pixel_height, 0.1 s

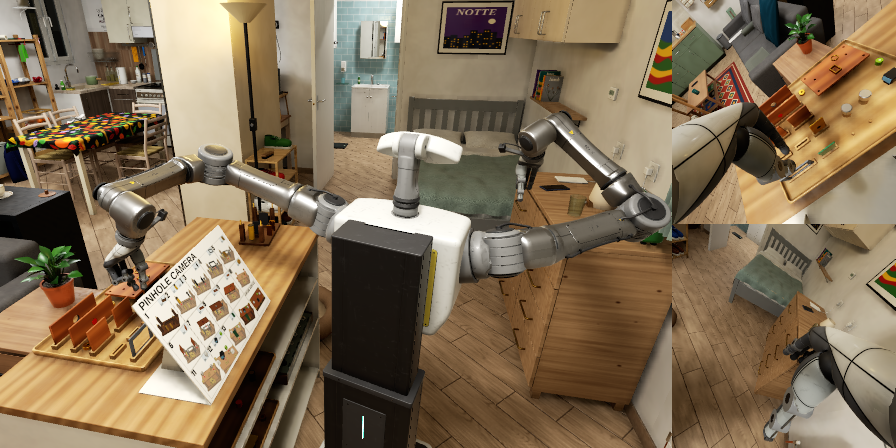R 605 481 1287, 0 100 0, 44 0 90, 104, tips 9 -10 133, 25 112 135, 7 113 135, -11 113 131. L -520 617 932, 24 97 -5, 94 -25 -25, 3, tips 16 -37 134, 17 -64 136, 7 -47 80, -11 -43 71. Base. Camera 808, 0 42 91, 100 0 0

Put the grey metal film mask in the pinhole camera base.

R519190327500500500500 L131300165498494499501t500500500i500500500m500500500r500500500 B500500500
